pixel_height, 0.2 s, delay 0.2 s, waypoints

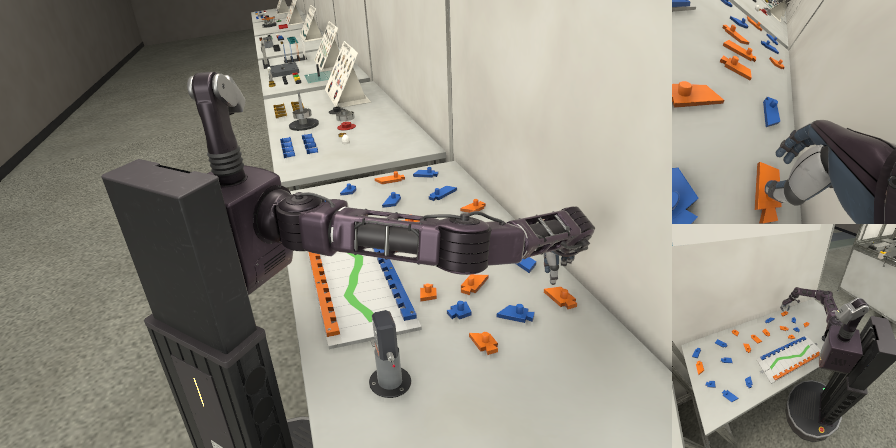R 393 713 971, -1 100 0, 25 0 97, 30, tips 13 18 105, 20 61 106, 5 61 105, -8 34 56, -18 32 50. Base. Camera 773, -6 47 88, 99 13 0

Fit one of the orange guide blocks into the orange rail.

R565281044500513499499t499500500i500500500m500500500l500500500 B500500501
